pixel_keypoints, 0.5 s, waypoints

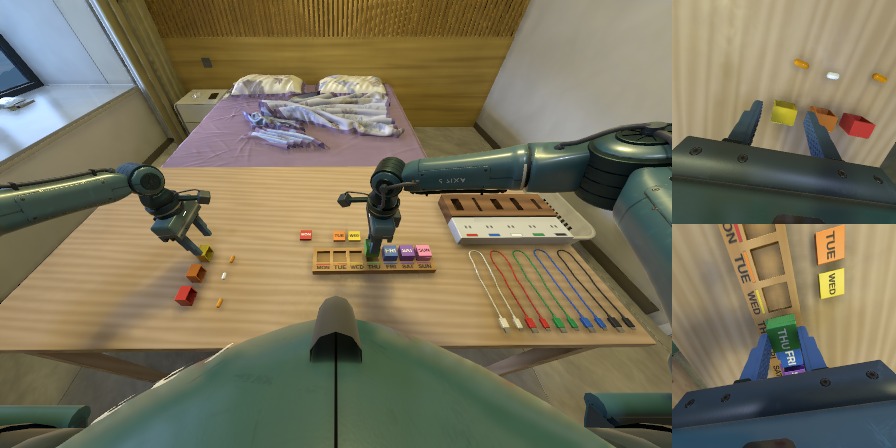R 97 50 587, -3 67 74, -1 -74 67, 35. L -362 47 603, 14 66 74, 0 75 -66, 54. Base. Head 0 48. Camera 550, 0 -67 -74

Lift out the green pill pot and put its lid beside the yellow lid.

R511459502493513510493504471 L355461511393521486401489488
